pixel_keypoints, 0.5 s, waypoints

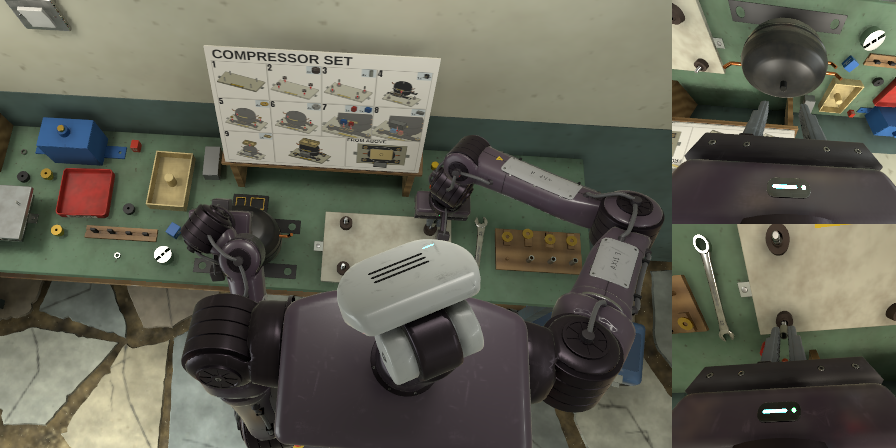R 223 -7 1337, -1 32 95, -100 -6 1, 11. L -211 -11 1194, 3 -9 100, -100 -6 2, 44. Base. Camera 1339, 0 -32 -95

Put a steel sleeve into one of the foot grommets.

R605469509602497508591496508 L382499500 B500500500
